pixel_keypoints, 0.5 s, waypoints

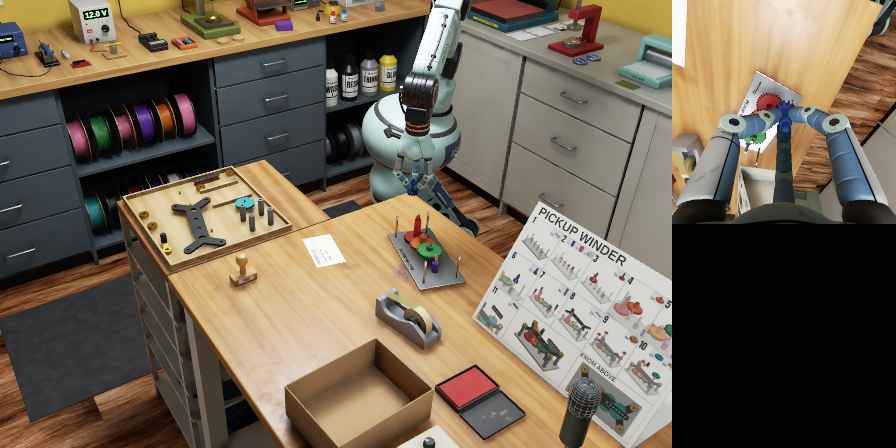R 196 -101 1706, 0 82 57, 96 -15 23, 8, tips 0 -11 146, 12 7 146, -10 6 146. Base. Camera 1824, 1 -83 -56

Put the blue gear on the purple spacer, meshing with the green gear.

R579377499572440500580439499t501510495i484490490m513495493 B577424501
